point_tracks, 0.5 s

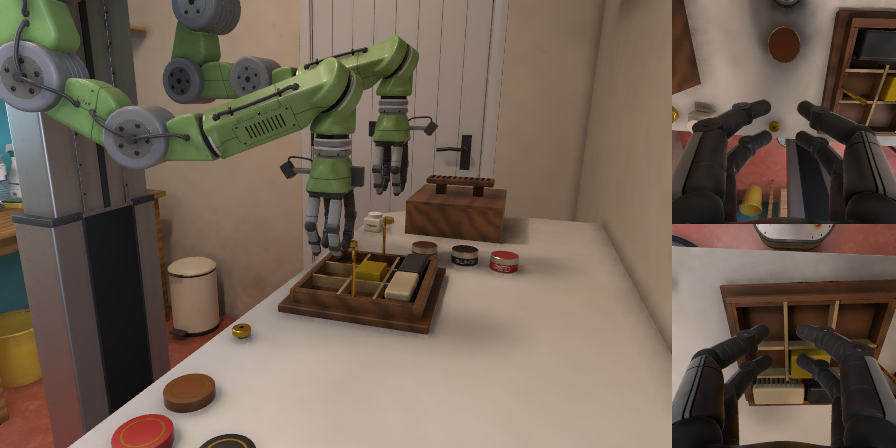R -8 35 792, -1 97 26, 32 -24 92, 26, tips 19 -21 147, 18 21 147, -18 21 147, -18 -21 147. L 115 -79 991, 0 97 26, -32 25 -92, 25, tips 18 21 147, 18 -21 146, -18 -21 146, -18 21 147. Base. Camera 333, 0 -97 -26
0: (331.2, 173.0, 0.761)
1: (326.0, 247.5, 0.771)
2: (334.8, 239.8, 0.813)
3: (0.019, -0.021, 0.147)
4: (0.018, 0.021, 0.147)
5: (-0.018, 0.021, 0.147)
6: (-0.018, -0.021, 0.147)
10: (391.6, 127.6, 0.960)
11: (387.3, 187.4, 0.970)
12: (391.8, 183.6, 1.012)
13: (0.018, 0.021, 0.147)
14: (0.018, -0.021, 0.146)
15: (-0.018, -0.021, 0.146)
16: (-0.018, 0.021, 0.147)
base: (0.000, 0.000, 0.000)

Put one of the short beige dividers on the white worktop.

0: (329.6, 188.2, 0.768)
1: (325.0, 261.9, 0.779)
2: (333.8, 253.3, 0.821)
4: (0.018, 0.021, 0.146)
5: (-0.018, 0.021, 0.146)
6: (-0.018, -0.021, 0.146)
10: (391.4, 127.7, 0.960)
11: (387.1, 187.4, 0.970)
12: (391.7, 183.7, 1.012)
14: (0.018, -0.022, 0.146)
16: (-0.018, 0.021, 0.146)
